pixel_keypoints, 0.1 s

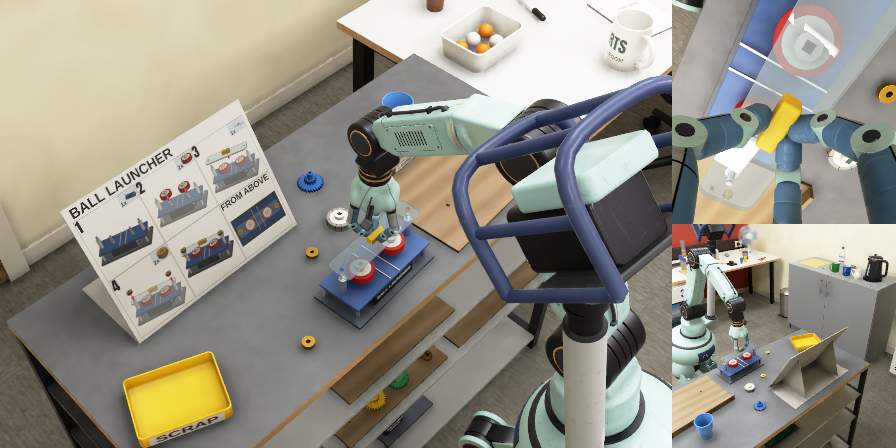R 73 15 1634, 2 67 74, -75 -47 45, 9, tips 0 -17 146, 6 8 143, -7 8 142. Base. Camera 1367, -2 -67 -75

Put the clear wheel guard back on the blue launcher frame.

R538446501542515502533508499t500514493i492491494m508492494 B500500500
